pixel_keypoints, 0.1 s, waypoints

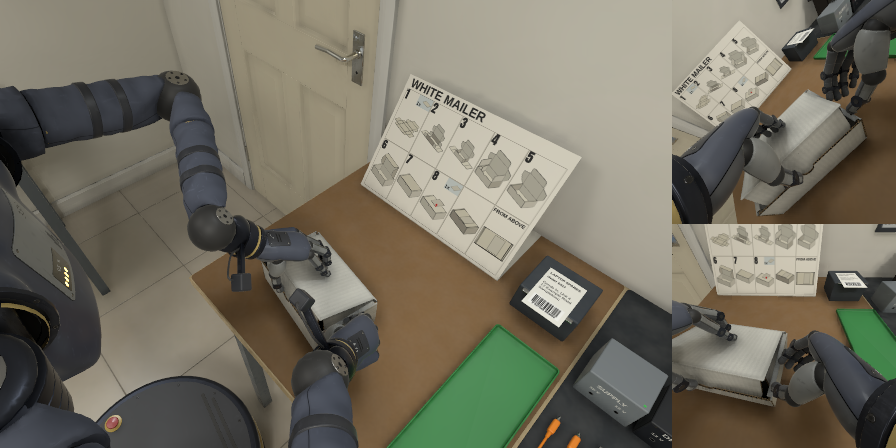R 5 189 752, -32 19 93, 88 -30 36, 30, tips 15 24 124, 21 69 125, 4 69 125, -13 70 122, -28 72 109. L -67 105 809, 13 64 76, -93 34 -13, 79, tips 15 -3 125, 21 -97 127, 4 -97 125, -13 -95 122, -28 -96 107. Base. Camera 1569, 1 -67 -75

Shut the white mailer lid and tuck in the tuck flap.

R526664510487666508514648510t497498500i500500500m500500500r500500500l500500500 L445527505432600499486569503t500513498i500494499m500493500r500491500l500494497 B500500500
